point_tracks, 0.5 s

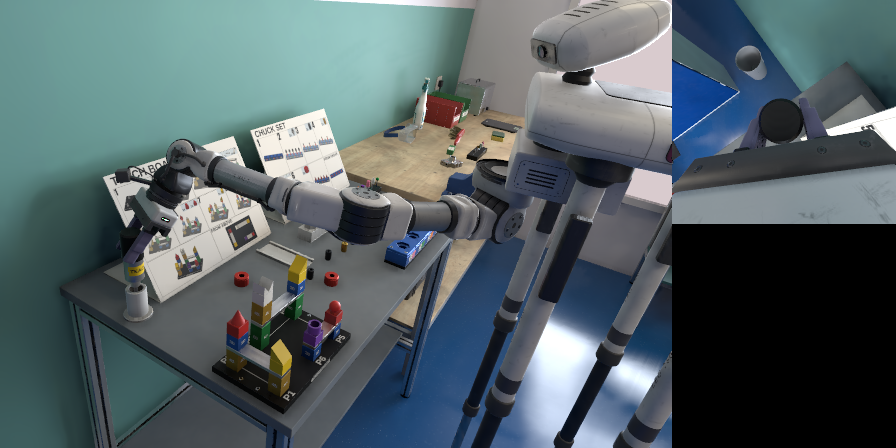R -418 53 936, -57 82 6, -58 -46 68, 42. Base. Camera 1579, 12 -88 -47
0: (159.0, 200.5, 0.928)
1: (130.6, 257.4, 0.915)
2: (122.1, 242.2, 0.957)
base: (0.000, 0.000, 0.000)

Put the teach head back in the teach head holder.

0: (159.8, 213.1, 0.941)
1: (131.2, 268.1, 0.932)
2: (124.1, 255.1, 0.967)
